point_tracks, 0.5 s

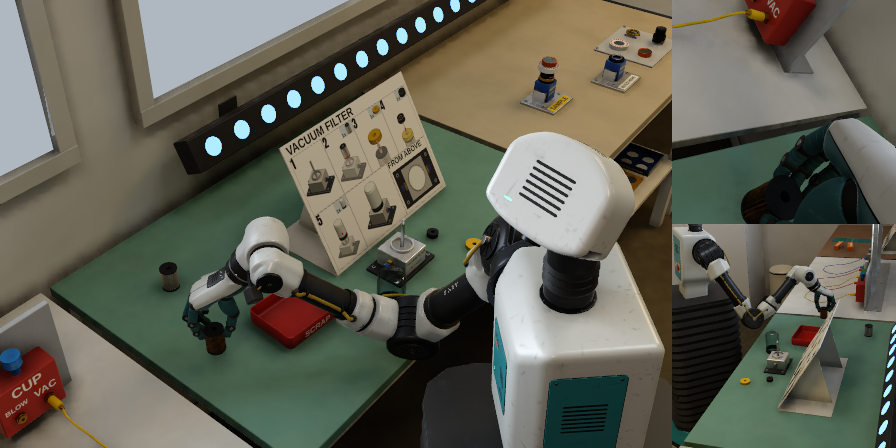R -222 196 1492, 0 78 62, -100 2 -2, 30, tips 16 26 124, 20 71 126, 4 70 125, -13 64 122, -28 67 109. Base. Camera 1161, 0 -78 -62
0: (207.4, 281.7, 1.417)
1: (227.3, 329.9, 1.492)
2: (200.3, 330.4, 1.491)
3: (0.016, 0.026, 0.124)
4: (0.020, 0.071, 0.126)
5: (0.004, 0.070, 0.125)
6: (-0.013, 0.064, 0.122)
7: (-0.028, 0.067, 0.109)
base: (0.000, 0.000, 0.000)

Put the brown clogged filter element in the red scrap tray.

0: (250.8, 243.3, 1.458)
1: (263.4, 295.6, 1.525)
2: (248.7, 289.0, 1.540)
3: (0.016, 0.040, 0.120)
4: (0.020, 0.059, 0.123)
5: (0.004, 0.066, 0.124)
